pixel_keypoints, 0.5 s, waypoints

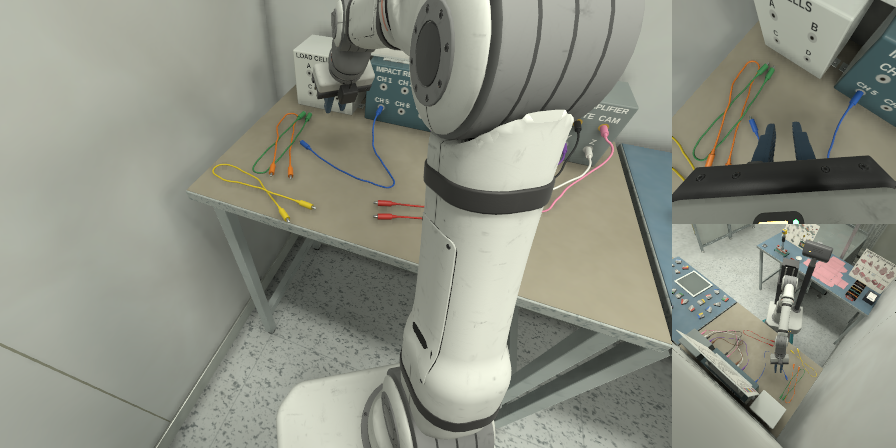R -2 -265 710, -16 19 97, 95 -25 21, 22. Base. Head -10 49. Camera 475, 0 -65 -76

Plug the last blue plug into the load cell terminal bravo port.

R486314562464366538479357549 B499500500
